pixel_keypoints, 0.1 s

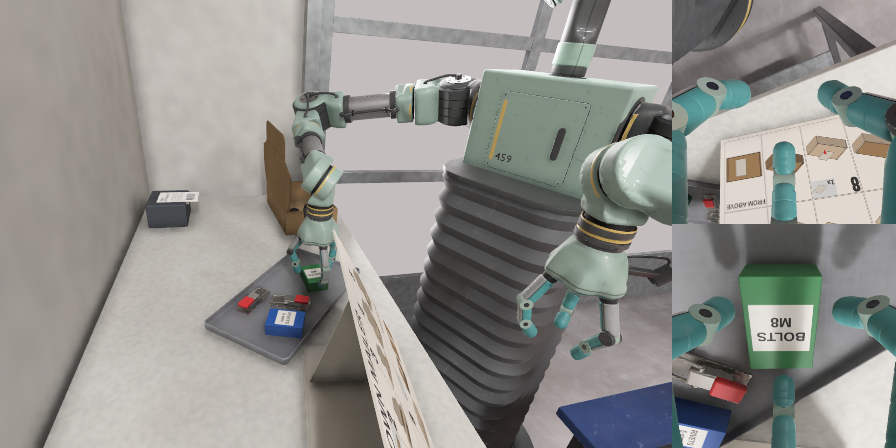R -48 115 902, -8 89 45, 98 14 -12, 73, tips 0 -45 147, 39 22 147, -39 22 146. L 316 154 530, -8 89 45, 36 45 -82, 52, tips 0 34 147, 30 -17 147, -30 -17 147. Base. Camera 549, 8 -89 -44

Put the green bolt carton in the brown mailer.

R482511507459570507499579506t500500500i500500500m500500500 L751553500743688496697634503t500500500i500500500m500500500 B500500500
